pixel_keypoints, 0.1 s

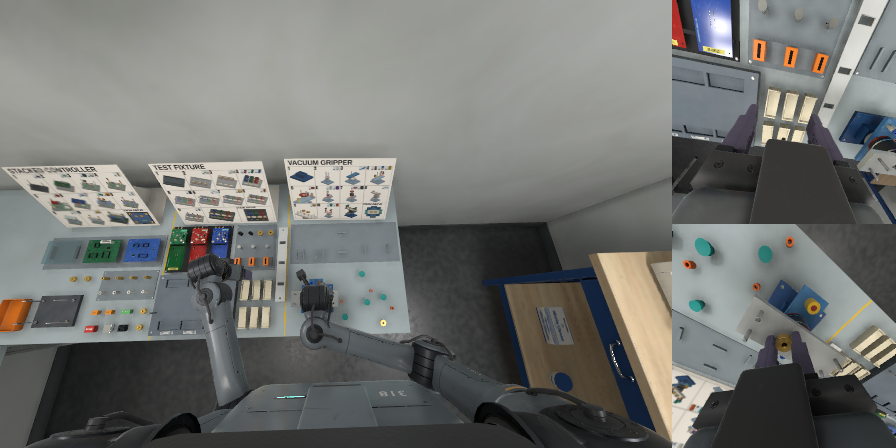R -56 263 794, 0 31 95, -68 69 -23, 23. L -353 187 808, 0 31 95, 100 -3 1, 71. Base. Camera 981, 0 -31 -95

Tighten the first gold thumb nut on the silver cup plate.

R481609501489600503478619499 L386570500 B500500500
